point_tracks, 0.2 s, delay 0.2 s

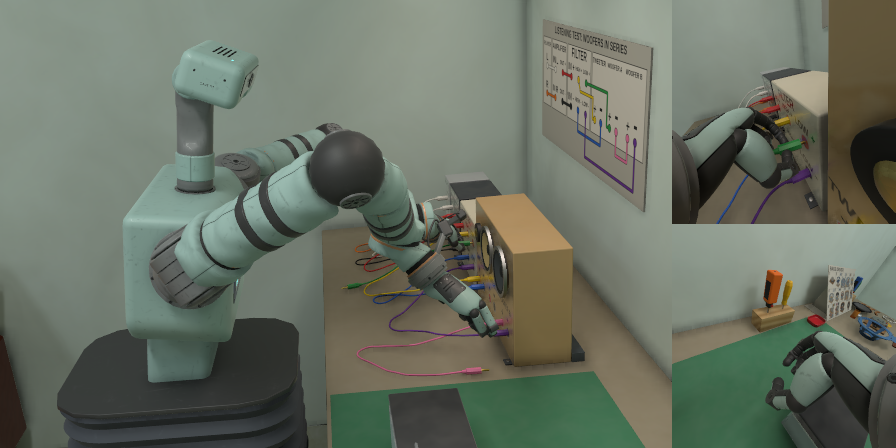R 229 166 1188, 45 72 53, 47 31 -83, 12, tips 14 23 90, 14 56 92, 5 37 62. L 297 52 1776, 66 64 40, 6 48 -88, 1, tips 13 -28 90, 16 -47 92, 6 -37 53. Base. Camera 1562, -9 -94 -33
0: (452.5, 276.6, 1.124)
1: (474.8, 324.6, 1.201)
2: (487.5, 333.2, 1.175)
3: (0.014, 0.023, 0.090)
4: (0.014, 0.056, 0.092)
5: (0.005, 0.037, 0.062)
10: (430.7, 212.2, 1.728)
11: (463.1, 247.5, 1.766)
12: (461.1, 242.9, 1.785)
13: (0.013, -0.028, 0.090)
14: (0.016, -0.047, 0.092)
15: (0.006, -0.037, 0.053)
base: (0.000, 0.000, 0.000)

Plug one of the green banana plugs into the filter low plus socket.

0: (452.9, 277.0, 1.124)
1: (475.1, 324.9, 1.200)
2: (487.9, 333.5, 1.174)
3: (0.014, 0.022, 0.090)
4: (0.014, 0.057, 0.092)
10: (431.2, 212.2, 1.727)
11: (463.5, 247.4, 1.766)
12: (461.7, 243.1, 1.783)
13: (0.016, -0.040, 0.085)
14: (0.018, -0.035, 0.084)
